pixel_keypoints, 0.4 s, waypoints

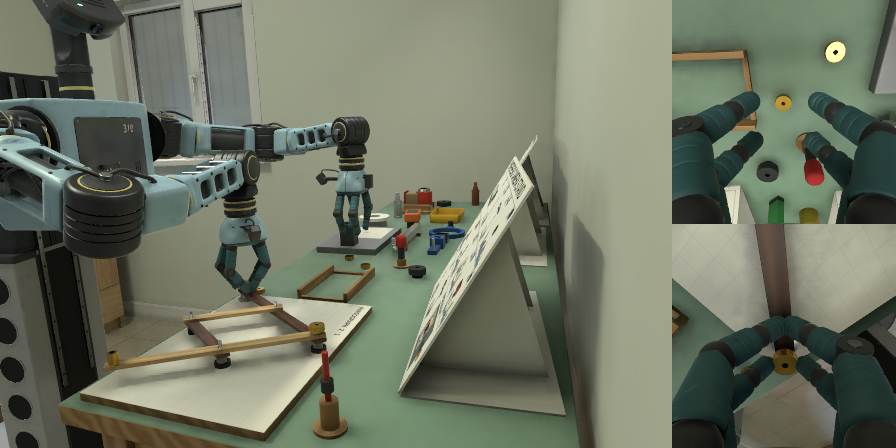R -171 113 929, 5 98 20, -89 14 -44, 0, tips 19 -4 130, 19 6 131, -19 17 131, -19 -16 130. L 43 5 1142, 5 98 20, 42 -20 89, 36, tips 19 26 131, 19 -26 131, -19 -26 131, -19 26 131. Base. Camera 326, -5 -98 -20

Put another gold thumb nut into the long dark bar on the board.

R401495497413586494402588501t500510495i500484492m500486495r500514494 L515426500t500500500i500501500m500500500r500501501 B500500500
